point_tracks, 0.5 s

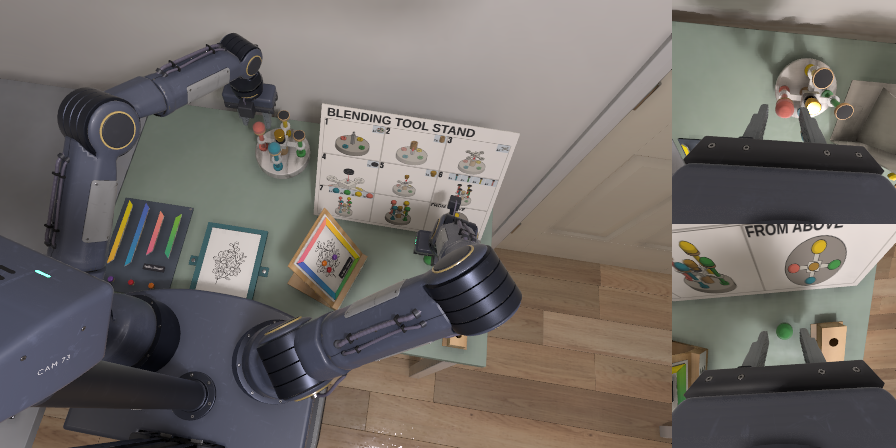R 229 66 1106, 3 20 98, 99 16 -6, 44. L -190 -247 1130, 0 36 93, 99 16 -6, 44. Base. Camera 1105, 0 -37 -93
0: (442.7, 243.1, 0.989)
1: (418.9, 249.1, 1.108)
2: (446.3, 253.5, 1.104)
10: (247.5, 88.5, 1.019)
11: (269.0, 121.9, 1.128)
12: (242.9, 118.1, 1.132)
base: (0.000, 0.000, 0.000)

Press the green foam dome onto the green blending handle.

10: (225.5, 90.7, 0.983)
11: (249.9, 124.5, 1.093)
12: (222.8, 121.5, 1.096)
